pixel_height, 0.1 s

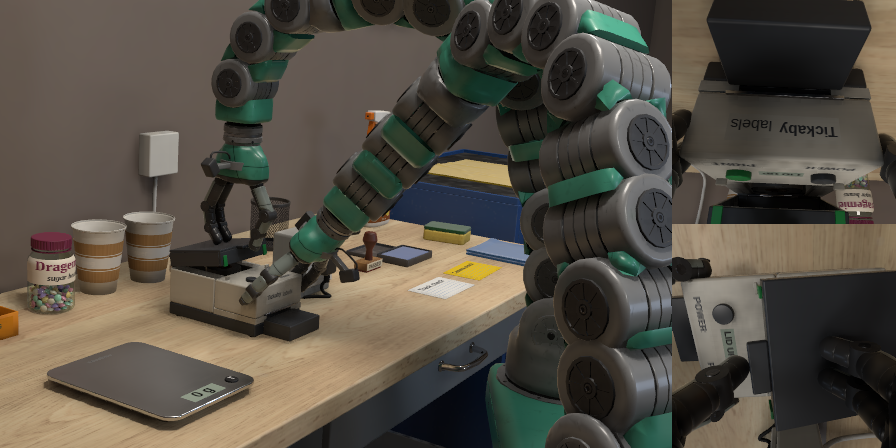R -129 354 1477, 0 100 0, -84 0 54, 46, tips 0 -32 146, 12 31 147, -12 31 146. L -66 421 1438, -54 77 35, -54 0 -84, 116, tips 0 66 146, 12 -66 147, -12 -66 147. Camera 488, 1 21 98, 100 -7 0

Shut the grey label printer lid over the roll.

R238237132500500500500t500499500i500500500m500499500 L274286067500500500485t500484503i500514503m500514503
